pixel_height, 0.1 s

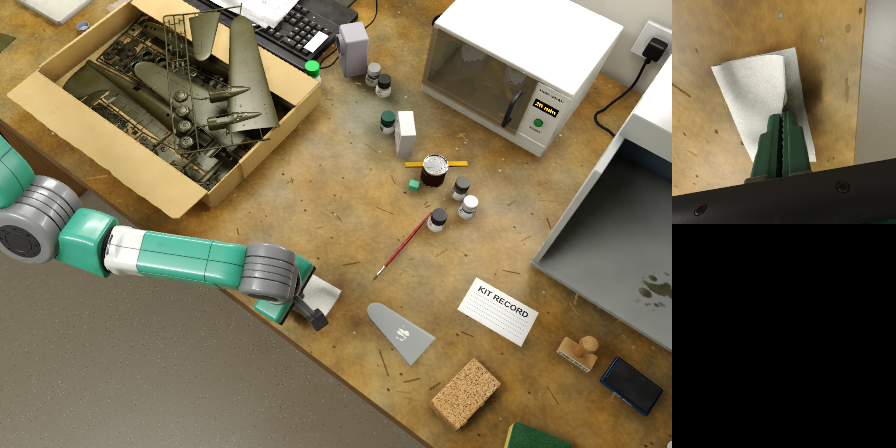R -57 1024 413, 14 97 22, -51 26 -82, 2. Camera 1048, 1 88 48, 100 -1 0

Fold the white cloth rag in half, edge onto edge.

R293298029500500500523
